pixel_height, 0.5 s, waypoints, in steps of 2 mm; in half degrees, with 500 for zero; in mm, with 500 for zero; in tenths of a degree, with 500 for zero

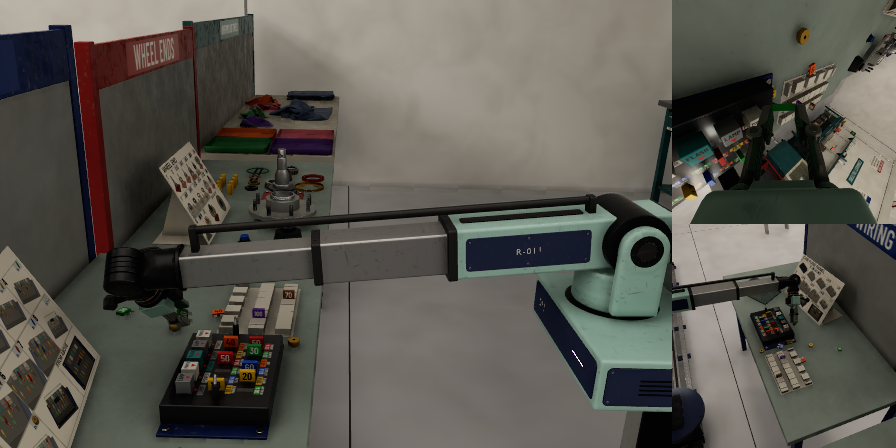R -310 615 1216, 24 69 68, -18 -66 73, 28. Base. Camera 1578, 1 32 95, 100 -2 0

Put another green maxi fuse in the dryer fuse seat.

R207328487510598613488
